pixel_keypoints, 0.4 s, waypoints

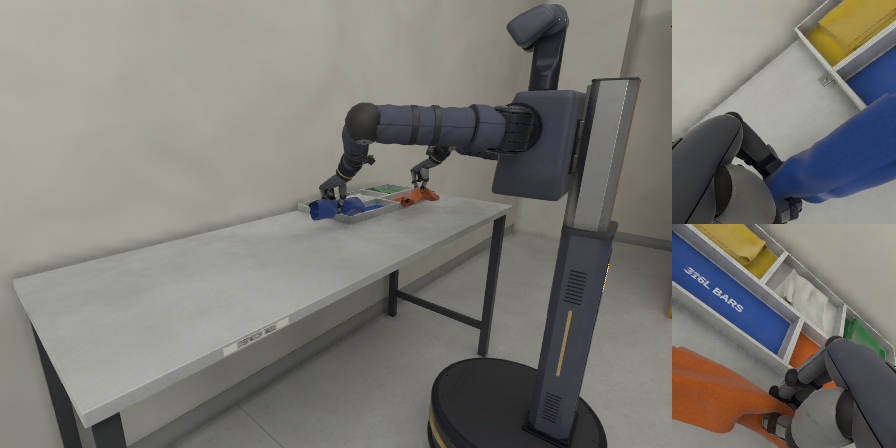R 339 -140 1531, 0 96 29, -73 -20 66, 0, tips 18 34 125, 27 48 125, 5 47 125, -10 43 56, -22 42 51. L -3 -54 1312, 0 96 28, 74 19 -65, 4, tips 13 -31 124, 17 -52 126, 5 -48 125, -10 -43 56, -22 -42 51. Base. Camera 1211, 0 -96 -29

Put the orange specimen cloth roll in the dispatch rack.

R586394573586435572582434572t501529488i493487494m500488492r500500500l501500501 L516414603517461604515460598t505474491i503517493m500511493r499501500l501500501
